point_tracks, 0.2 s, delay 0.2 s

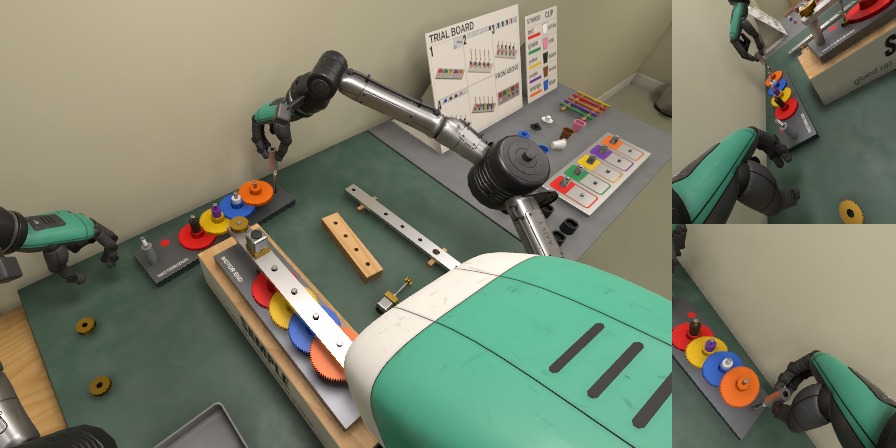R -127 -145 766, -8 65 75, -87 -41 27, 9, tips 15 35 124, 24 61 125, 6 57 125, -10 43 56, -22 41 51. L -407 73 628, -8 66 75, -60 57 -57, 33, tips 15 -22 125, 24 -70 125, 7 -71 126, -10 -40 66, -21 -39 59. Base. Camera 621, 8 -66 -75
0: (269.8, 99.4, 0.676)
1: (278.7, 154.8, 0.762)
2: (267.0, 149.7, 0.770)
3: (0.015, 0.035, 0.124)
4: (0.024, 0.061, 0.125)
5: (0.006, 0.057, 0.125)
6: (-0.010, 0.043, 0.056)
7: (-0.022, 0.041, 0.051)
10: (58.6, 218.9, 0.538)
11: (76.7, 276.9, 0.613)
12: (107.1, 256.9, 0.643)
13: (0.015, -0.022, 0.125)
14: (0.024, -0.070, 0.125)
15: (0.007, -0.071, 0.126)
16: (-0.010, -0.040, 0.066)
17: (-0.021, -0.039, 0.059)
base: (0.000, 0.000, 0.000)

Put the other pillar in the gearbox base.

0: (270.4, 103.1, 0.682)
1: (277.4, 156.9, 0.769)
2: (269.4, 153.4, 0.775)
3: (0.016, 0.046, 0.120)
4: (0.023, 0.055, 0.123)
5: (0.006, 0.052, 0.122)
6: (-0.010, 0.044, 0.055)
7: (-0.021, 0.041, 0.052)
10: (58.7, 219.0, 0.538)
11: (76.7, 277.0, 0.612)
12: (107.3, 256.9, 0.642)
